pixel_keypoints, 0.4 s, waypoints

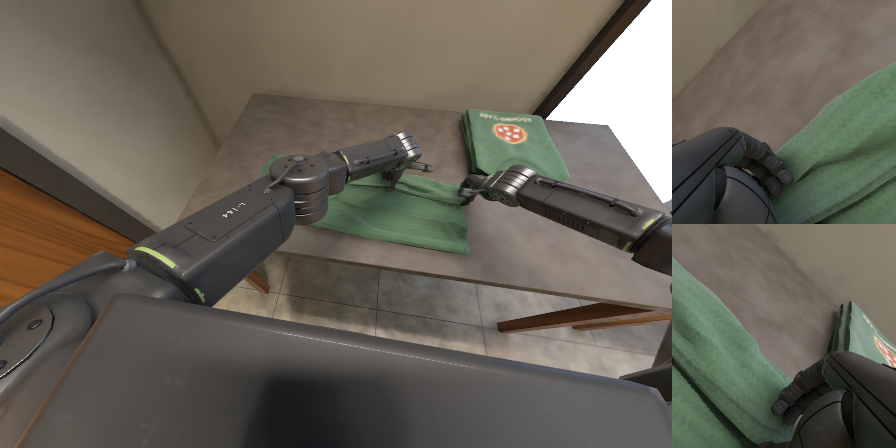R 386 -78 682, 0 50 87, 16 -86 49, 22, tips 13 22 105, 17 56 106, 3 57 105, -11 57 102, -24 59 92. L 181 -133 727, -3 64 77, -16 75 -64, 35, tips 13 -15 105, 18 -64 105, 3 -63 105, -10 -64 102, -23 -65 92. Base. Camera 585, 0 -50 -86

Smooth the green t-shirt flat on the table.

R647421496t500500499i500499500m500499500r500500500l500500500 L564391497554447502554434493t500500500i500501501r499501501l500500500 B500500500
